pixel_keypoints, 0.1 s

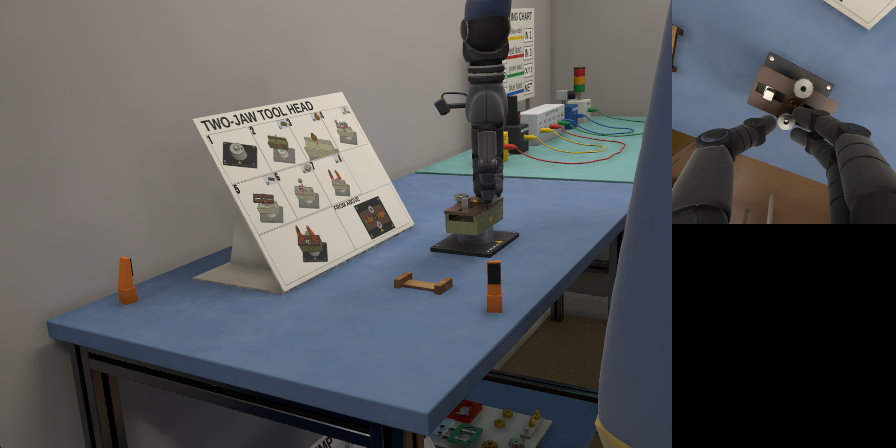R 261 -64 1263, 7 97 25, 20 -26 95, 19, tips 0 -22 177, 15 20 178, -15 20 178. Camera 1233, -7 -97 -25

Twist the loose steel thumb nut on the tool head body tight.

R649342501650450499650442503t500500500i500499500m500500500
